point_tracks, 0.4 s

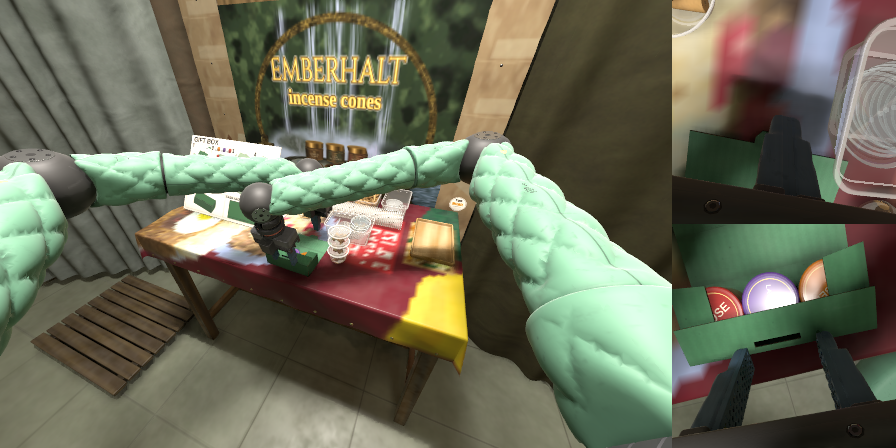R -145 95 665, 9 68 73, 92 23 -33, 50. L -66 8 819, 6 73 68, 92 23 -33, 0. Camera 511, 0 -82 -57
0: (271.6, 228.6, 0.578)
1: (273.5, 253.2, 0.677)
2: (294.4, 260.1, 0.654)
10: (311.7, 197.6, 0.738)
11: (318.6, 226.0, 0.816)
12: (313.5, 224.7, 0.823)

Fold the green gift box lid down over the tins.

0: (273.0, 230.5, 0.584)
1: (274.5, 254.9, 0.683)
2: (295.3, 261.8, 0.660)
10: (311.1, 203.7, 0.751)
11: (318.0, 231.1, 0.829)
12: (312.9, 229.7, 0.836)
